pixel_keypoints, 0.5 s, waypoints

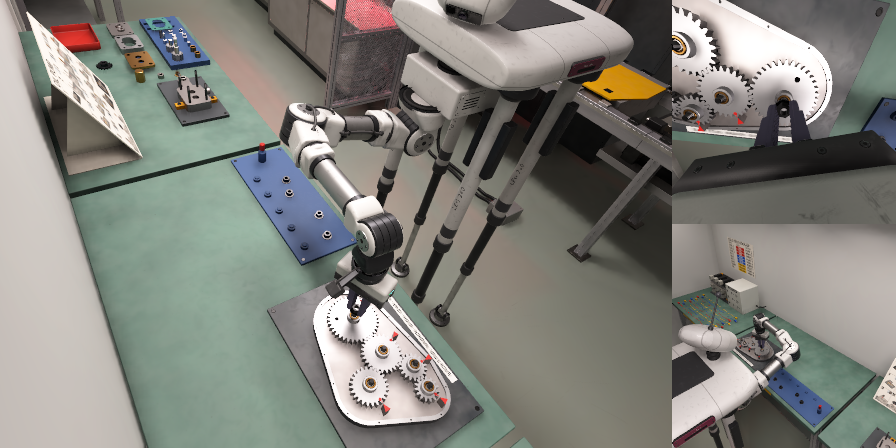R 44 171 886, -13 68 72, -80 -50 33, 16. Base. Camera 832, 13 -68 -72

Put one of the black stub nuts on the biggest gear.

R530575511523631513515622507 B500500500
